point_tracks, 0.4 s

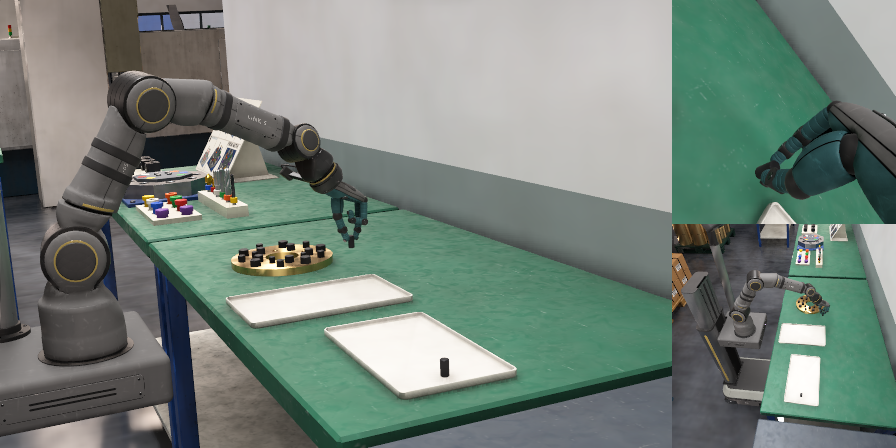R 29 20 1684, 6 98 20, 87 -15 47, 1, tips 13 29 105, 13 48 106, 6 37 56. Base. Camera 441, -5 -98 -20
0: (346.7, 171.4, 1.660)
1: (345.5, 234.4, 1.679)
2: (355.1, 232.7, 1.689)
3: (0.013, 0.029, 0.105)
4: (0.013, 0.048, 0.106)
5: (0.006, 0.037, 0.056)
base: (0.000, 0.000, 0.000)

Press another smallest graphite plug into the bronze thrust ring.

0: (320.2, 167.9, 1.752)
1: (319.9, 227.7, 1.770)
2: (328.3, 226.0, 1.781)
3: (0.014, 0.036, 0.103)
4: (0.014, 0.041, 0.103)
